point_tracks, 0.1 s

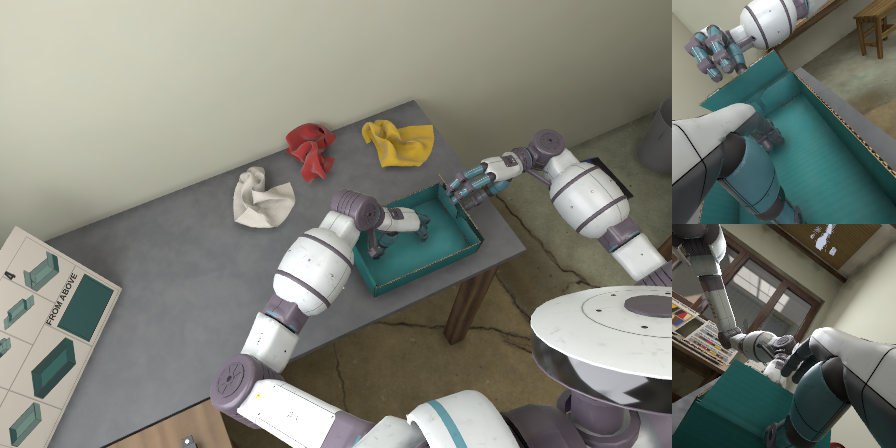R 317 -60 1368, -71 61 35, -56 -20 -80, 74, tips 21 10 154, 30 105 155, 6 105 155. L 166 53 1420, 5 51 86, -91 38 -17, 111, tips 21 8 153, 30 -123 155, 6 -123 153. Base. Camera 2007, -4 -52 -85
0: (500.7, 168.1, 1.326)
1: (468.3, 203.3, 1.406)
2: (454.3, 194.5, 1.330)
3: (0.021, 0.010, 0.154)
4: (0.030, 0.105, 0.155)
5: (0.006, 0.105, 0.155)
10: (401.4, 219.5, 1.317)
11: (376.3, 253.1, 1.408)
12: (421.0, 233.6, 1.431)
13: (0.021, 0.008, 0.153)
14: (0.030, -0.123, 0.155)
15: (0.006, -0.123, 0.153)
base: (0.000, 0.000, 0.000)

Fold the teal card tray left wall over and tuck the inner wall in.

0: (500.7, 168.2, 1.332)
1: (465.9, 202.5, 1.401)
2: (455.4, 193.9, 1.335)
3: (0.022, 0.020, 0.154)
4: (0.030, 0.100, 0.155)
5: (0.006, 0.102, 0.154)
10: (401.2, 221.9, 1.328)
11: (376.0, 255.5, 1.418)
12: (419.7, 236.9, 1.442)
13: (0.022, 0.007, 0.154)
15: (0.006, -0.123, 0.155)
